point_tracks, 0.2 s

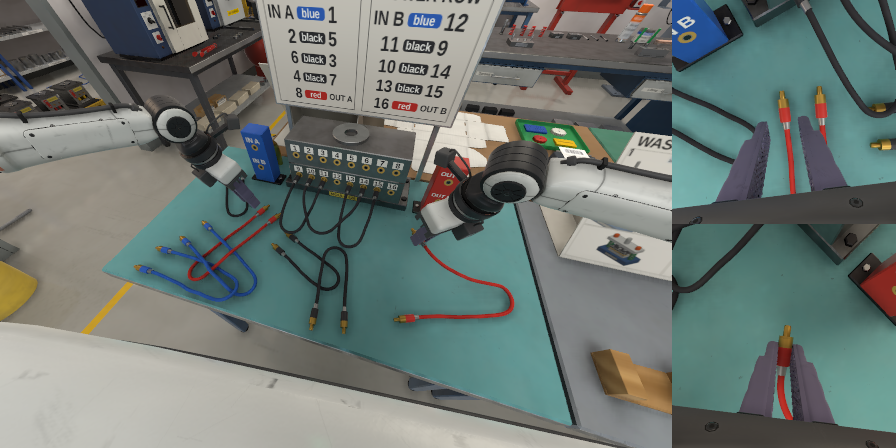R 198 32 522, -11 38 92, 93 -28 22, 15. L -236 -67 609, 17 42 89, 80 47 -37, 33. Base. Head 10 52. Camera 1362, 0 -62 -79
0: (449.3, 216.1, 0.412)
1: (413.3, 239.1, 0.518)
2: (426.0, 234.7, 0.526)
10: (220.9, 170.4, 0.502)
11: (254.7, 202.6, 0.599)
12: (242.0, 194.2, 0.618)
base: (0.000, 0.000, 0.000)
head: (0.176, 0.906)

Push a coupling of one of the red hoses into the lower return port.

0: (448.6, 212.6, 0.416)
1: (417.5, 234.1, 0.526)
2: (425.4, 232.7, 0.529)
head: (0.175, 0.905)
